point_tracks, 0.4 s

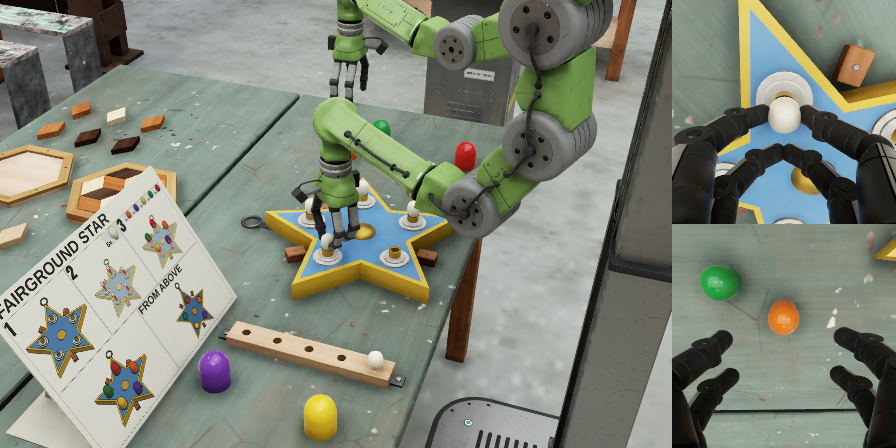R 33 -315 1802, 0 82 57, -34 53 -78, 82, tips 18 -49 147, 18 49 147, -18 49 147, -18 -49 147. L -1 25 1471, 0 82 57, -50 -49 71, 20, tips 19 18 147, 18 -18 146, -18 -5 146, -18 5 146. Base. Camera 941, 0 -82 -57
0: (349.2, 43.5, 1.734)
1: (355.4, 83.3, 1.842)
2: (341.6, 100.2, 1.763)
3: (0.018, -0.049, 0.147)
4: (0.018, 0.049, 0.147)
5: (-0.018, 0.049, 0.147)
6: (-0.018, -0.049, 0.147)
10: (334.7, 183.2, 1.403)
11: (329.7, 230.5, 1.485)
12: (339.9, 240.7, 1.457)
13: (0.019, 0.018, 0.147)
14: (0.018, -0.018, 0.146)
15: (-0.018, -0.005, 0.146)
16: (-0.018, 0.005, 0.146)
base: (0.000, 0.000, 0.000)

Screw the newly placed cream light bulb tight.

0: (349.3, 43.5, 1.734)
1: (355.5, 83.3, 1.842)
2: (341.7, 100.2, 1.763)
10: (335.8, 185.5, 1.396)
11: (335.7, 234.4, 1.474)
12: (336.1, 241.7, 1.454)
13: (0.018, 0.003, 0.141)
14: (0.018, 0.002, 0.138)
15: (-0.018, 0.011, 0.137)
16: (-0.018, -0.011, 0.137)
